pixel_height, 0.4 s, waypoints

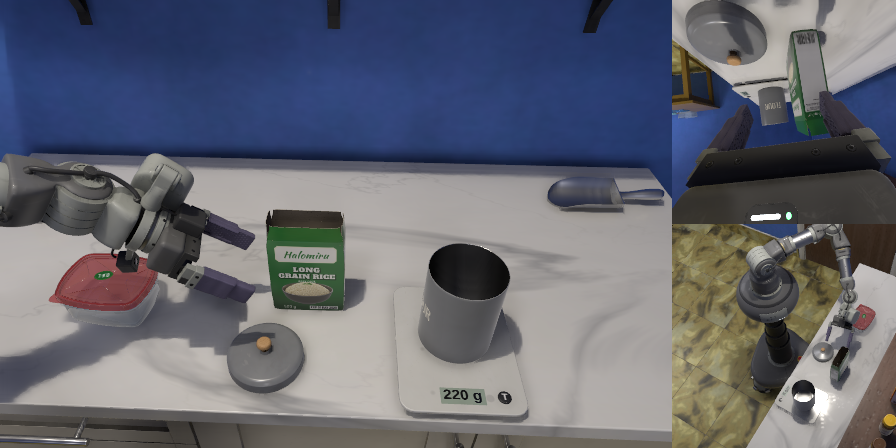R -129 496 500, 80 59 10, -12 0 99, 94. Camera 628, 0 65 76, 100 0 0

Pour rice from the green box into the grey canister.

R237221165500520498500
